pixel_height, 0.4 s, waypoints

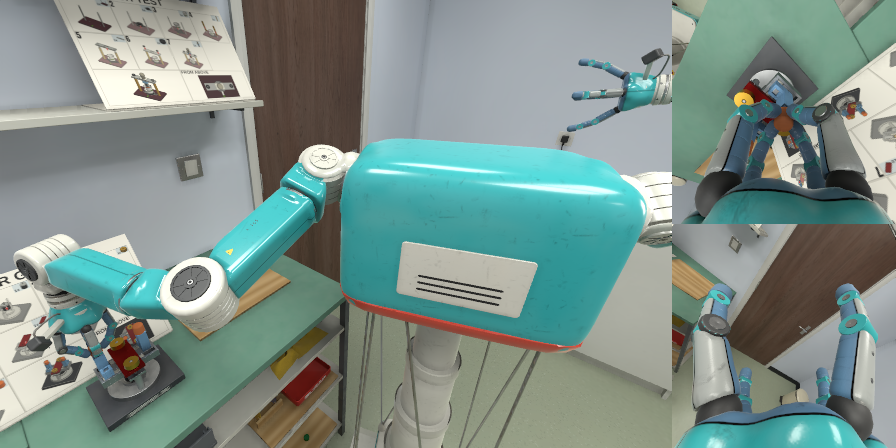R 575 49 781, -79 14 59, 61 8 79, 126, tips 0 -73 123, 72 0 123, 0 72 123, -72 0 123. L -487 506 439, 0 100 -1, -63 0 -77, 14, tips 0 13 122, 13 0 123, 0 -14 122, -14 0 122. Base. Camera 668, 0 45 89, 100 -1 0

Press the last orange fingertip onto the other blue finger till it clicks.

R577095620 L095351152500500500486t500470476i460501461m500540463r539501464 B500500500
